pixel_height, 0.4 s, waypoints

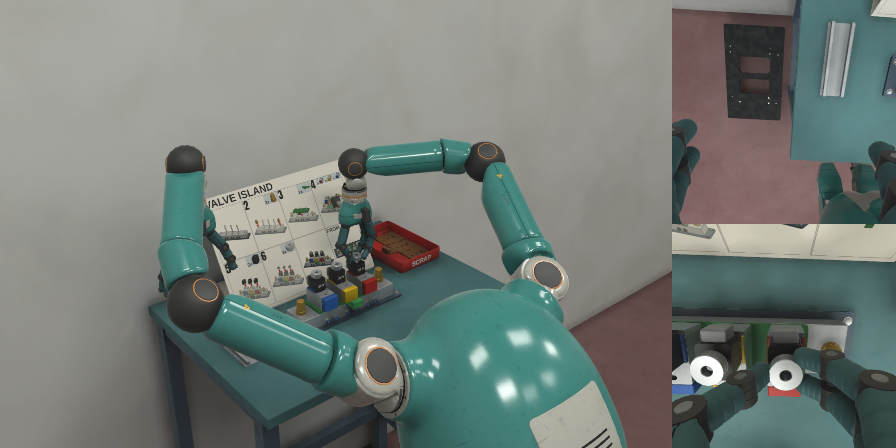R 24 878 1636, 0 100 -1, 75 0 67, 16, tips 0 -17 145, 12 15 146, -12 16 146. L -290 745 1317, 0 100 0, 79 0 61, 126, tips 0 75 145, 12 -74 147, -12 -74 147. Base. Camera 1007, -1 44 90, 100 3 0

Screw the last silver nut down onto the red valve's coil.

R354252131500467501502t500498500i500502500m500502500 B500500500
